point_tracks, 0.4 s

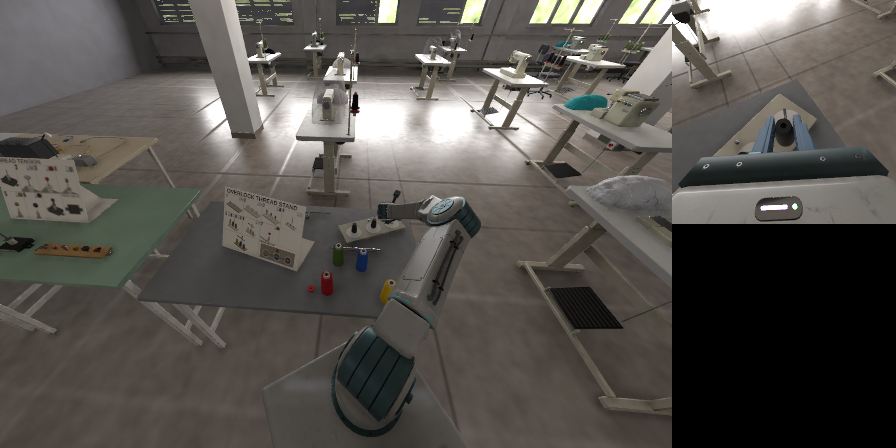R 280 -57 1108, 34 -4 94, 89 31 -32, 25. Base. Head -27 44. Camera 867, 0 -72 -70
0: (388.7, 211.2, 0.995)
1: (387.2, 210.2, 1.115)
2: (396.1, 212.9, 1.101)
base: (0.000, 0.000, 0.000)
head: (-0.473, 0.770)

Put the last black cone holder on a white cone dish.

0: (389.7, 209.0, 1.005)
1: (390.5, 208.9, 1.120)
2: (394.4, 210.1, 1.114)
head: (-0.472, 0.770)
